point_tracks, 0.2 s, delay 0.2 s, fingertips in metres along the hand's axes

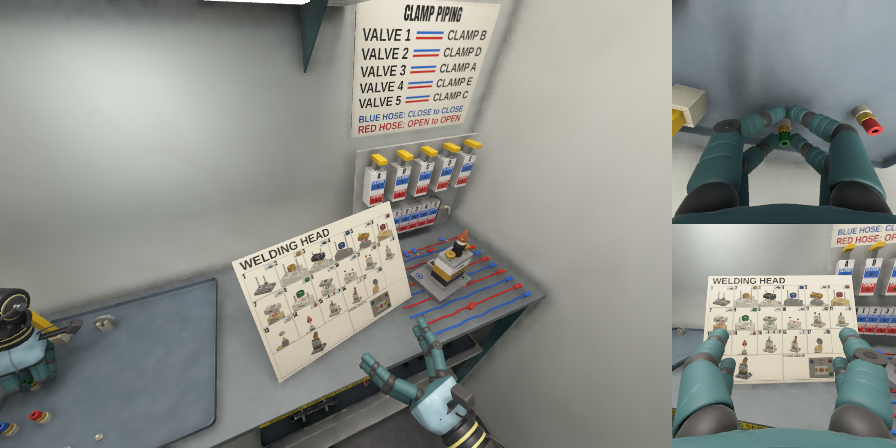R 113 229 445, -51 -59 63, 86 -32 40, 112, tips 19 -66 131, 19 66 131, -19 66 131, -19 -66 131. L -653 334 517, -21 85 48, 63 49 -60, 2, tips 19 12 129, 19 -6 128, -19 -12 130, -19 14 130. Base. Camera 1467, 0 -78 -62
0: (446.2, 413.9, 0.369)
1: (366.8, 363.6, 0.418)
2: (419.8, 326.9, 0.471)
3 thumb: (0.019, -0.066, 0.131)
4 index: (0.019, 0.066, 0.131)
5 middle: (-0.019, 0.066, 0.131)
6 ring: (-0.019, -0.066, 0.131)
10: (13.5, 341.6, 0.460)
11: (36.9, 379.6, 0.511)
12: (38.2, 370.9, 0.524)
13 thumb: (0.019, 0.012, 0.129)
14 index: (0.019, -0.006, 0.128)
15 middle: (-0.019, -0.012, 0.130)
16 ring: (-0.019, 0.014, 0.130)
base: (0.000, 0.000, 0.000)

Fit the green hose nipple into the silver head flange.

0: (446.2, 414.0, 0.369)
1: (366.7, 363.7, 0.418)
2: (419.7, 327.0, 0.471)
10: (12.5, 340.5, 0.459)
11: (36.1, 378.7, 0.509)
12: (37.5, 370.0, 0.522)
14 index: (0.019, -0.007, 0.128)
15 middle: (-0.019, -0.005, 0.128)
16 ring: (-0.019, 0.007, 0.128)
